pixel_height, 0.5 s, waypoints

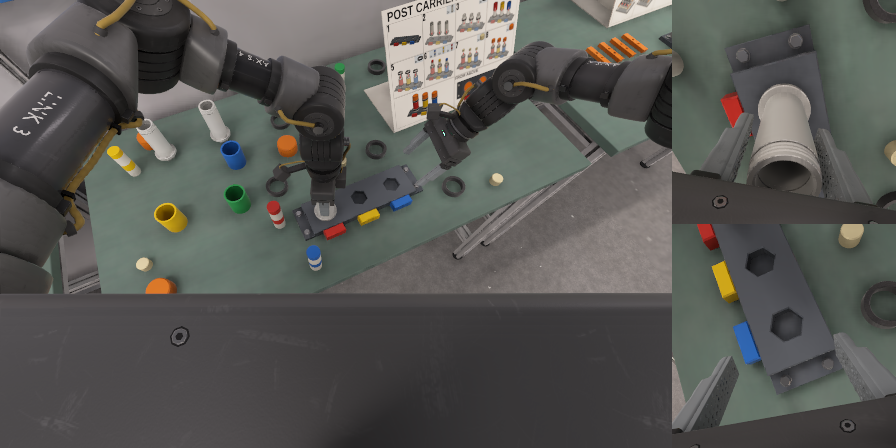R 194 619 439, -53 83 -13, -24 0 97, 85. L -24 630 350, 0 100 0, 5 0 100, 54. Base. Camera 714, 0 91 41, 100 0 0

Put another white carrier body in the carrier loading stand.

R415164095 L324193108
